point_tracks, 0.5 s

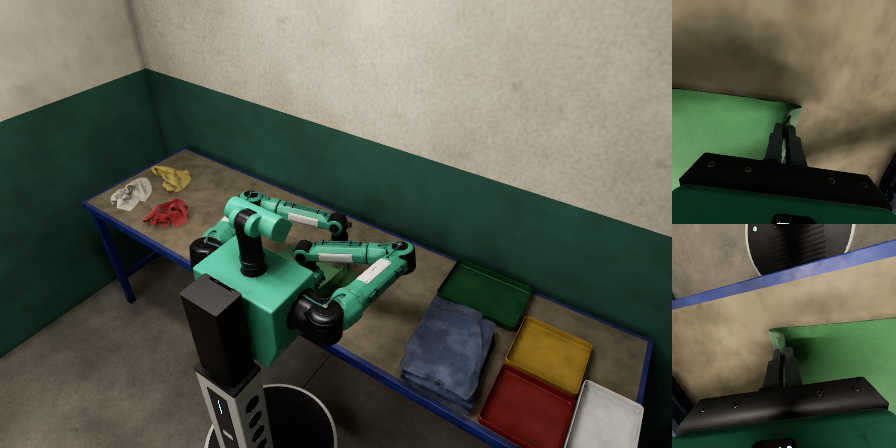R -84 280 1858, 18 84 51, -80 -18 58, 4. L 41 171 1995, 18 84 52, 80 18 -57, 6. Base. Camera 1470, 0 -78 -63
0: (307.7, 269.2, 1.797)
1: (316.3, 293.7, 1.851)
2: (311.6, 292.1, 1.865)
10: (339.7, 239.9, 1.932)
11: (347.1, 263.4, 1.987)
12: (342.1, 262.0, 2.002)
base: (0.000, 0.000, 0.000)

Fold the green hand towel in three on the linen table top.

0: (295.4, 264.8, 1.833)
1: (306.7, 289.5, 1.878)
2: (302.8, 288.7, 1.892)
10: (327.8, 236.0, 1.968)
11: (338.0, 259.6, 2.013)
12: (333.2, 258.8, 2.030)
